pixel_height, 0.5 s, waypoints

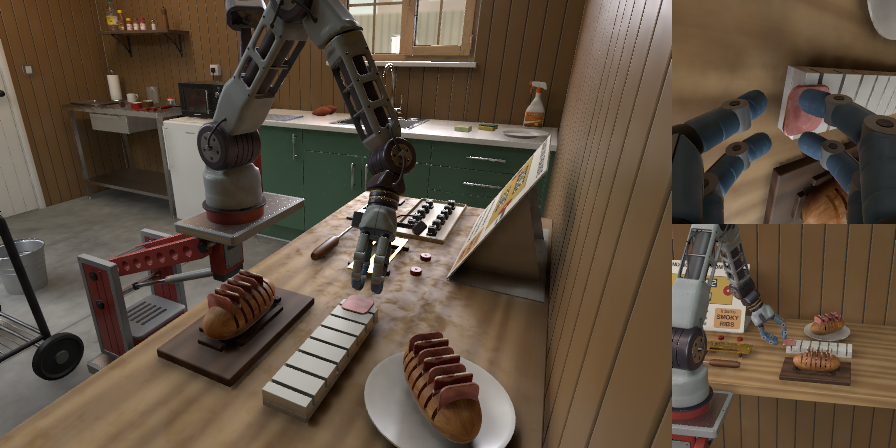R 62 395 680, -20 82 -54, -19 -57 -80, 22, tips 18 -19 147, 18 19 147, -18 19 146, -18 -18 147. Camera 446, 0 37 93, 100 -1 0

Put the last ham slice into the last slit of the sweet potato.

R365291037479519501501t500500500i500501500m500501500r500500500
